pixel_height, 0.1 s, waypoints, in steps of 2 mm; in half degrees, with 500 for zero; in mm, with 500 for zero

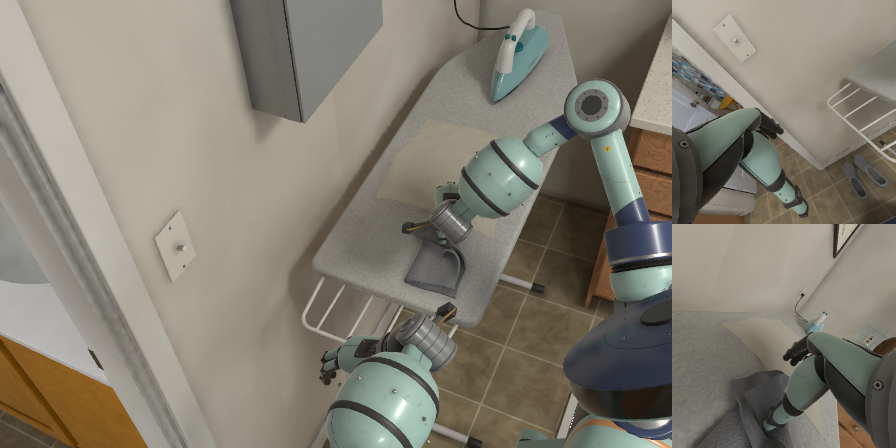R 134 1180 1074, 3 96 27, 14 -28 95, 88, tips 15 -4 125, 21 100 126, 4 99 126, -13 100 122. L -35 1035 608, 0 100 0, 89 0 -46, 96, tips 15 12 123, 21 -106 124, 4 -106 125, -13 -107 122. Camera 2097, -6 74 67, 100 8 0

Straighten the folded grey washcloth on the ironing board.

R443218457505500499508t501486496i500499500m500500500r500500500 L367379531
